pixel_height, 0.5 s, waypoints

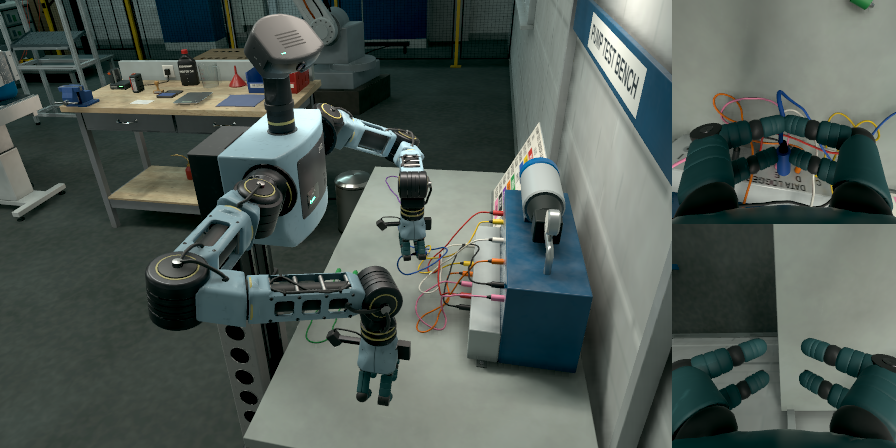R 33 733 661, 0 100 0, 27 0 96, 29, tips 19 -22 109, 19 23 109, -19 23 109, -19 -23 109. L 151 786 1155, -1 100 1, -2 -1 100, 0, tips 19 5 108, 19 -5 108, -19 -12 108, -19 12 108. Base. Camera 917, -3 50 87, 100 6 0

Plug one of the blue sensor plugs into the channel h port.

R380390184500500500501t500500499i500500500m500500500r500500500 L427310054498533499500t500487488i500518482m500520482r500480482 B500500500
